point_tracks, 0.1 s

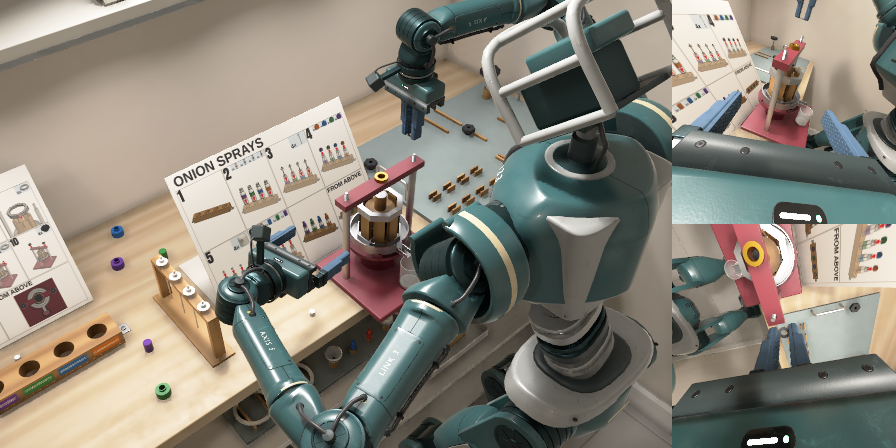R 145 -180 1342, 2 73 68, -64 -52 57, 14. L -35 39 1236, 58 -39 72, 81 37 -45, 109. Base. Camera 1057, -3 -74 -67
0: (414.3, 74.4, 1.260)
1: (417.0, 133.0, 1.332)
2: (404.4, 125.2, 1.352)
10: (271.5, 274.8, 1.150)
11: (344.8, 259.2, 1.207)
12: (286.8, 231.0, 1.265)
base: (0.000, 0.000, 0.000)

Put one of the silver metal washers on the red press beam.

0: (400.0, 82.2, 1.233)
1: (402.0, 141.2, 1.306)
2: (390.8, 133.8, 1.323)
10: (271.3, 274.9, 1.150)
11: (344.6, 259.3, 1.207)
12: (286.6, 231.1, 1.265)
